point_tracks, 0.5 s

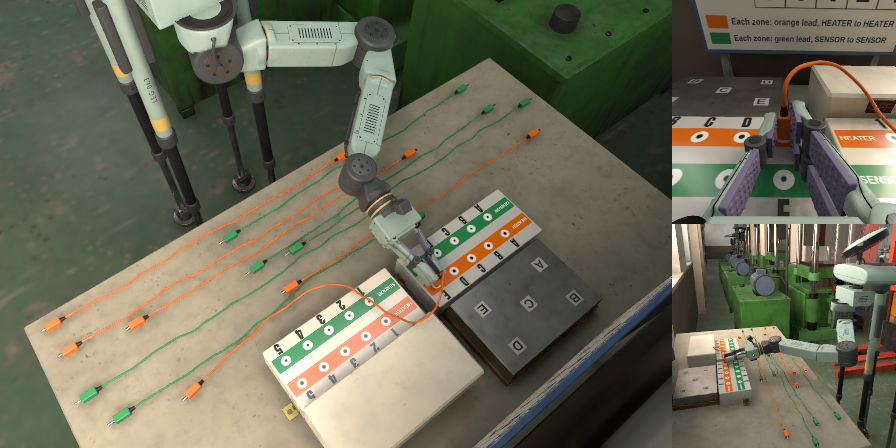R 186 92 1023, 58 78 -23, -80 50 -32, 13. Base. Camera 1009, 1 -52 -86
0: (394.0, 222.2, 1.051)
1: (438.3, 266.3, 1.028)
2: (425.5, 275.4, 1.018)
base: (0.000, 0.000, 0.000)

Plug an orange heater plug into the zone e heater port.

0: (394.0, 223.7, 1.054)
1: (435.2, 269.9, 1.033)
2: (427.3, 275.5, 1.026)
